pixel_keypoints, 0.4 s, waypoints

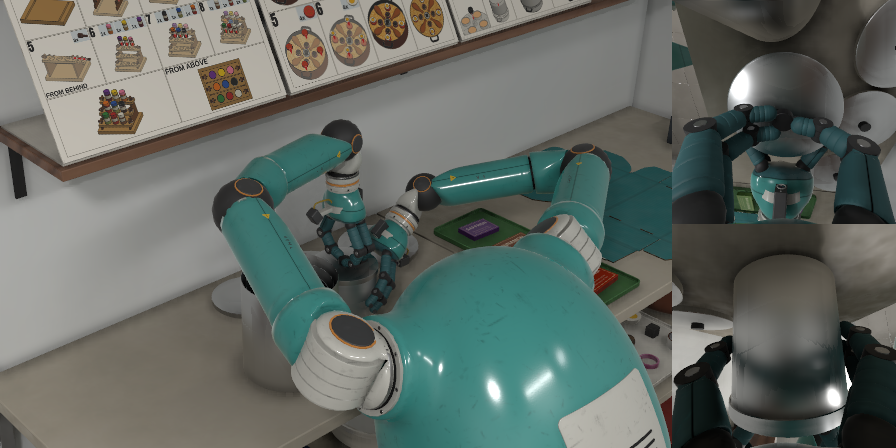R 24 118 1994, -61 76 -22, 68 35 -65, 111, tips 0 -62 147, 12 65 147, -12 67 147. L 16 68 1955, 3 90 43, -67 -30 68, 11, tips 0 15 130, 12 -15 131, -12 -11 132. Base. Camera 1110, 1 -88 -47

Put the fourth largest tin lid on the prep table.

R551520500490576498534613502t500517502i500486503m500487503 L506458497505545496512551500t500483488i500516490m500515489 B500500500
